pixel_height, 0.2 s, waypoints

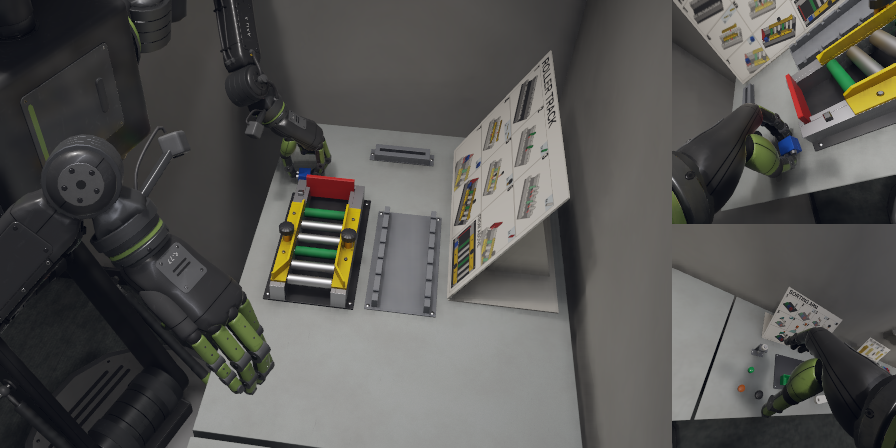R -119 618 460, 0 100 0, 88 0 -47, 96, tips 15 -12 123, 21 106 124, 4 106 125, -13 107 122, -28 104 102. L -54 963 1143, -1 100 0, -100 -1 -1, 27, tips 14 -24 125, 24 -65 126, 6 -67 126, -10 -40 66, -21 -39 60. Base. Camera 991, 1 70 72, 100 -1 0

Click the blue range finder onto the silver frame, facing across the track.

R214341373500500500500 L303162052500500500484t501494499i499501499m500503499l500500500 B500500500
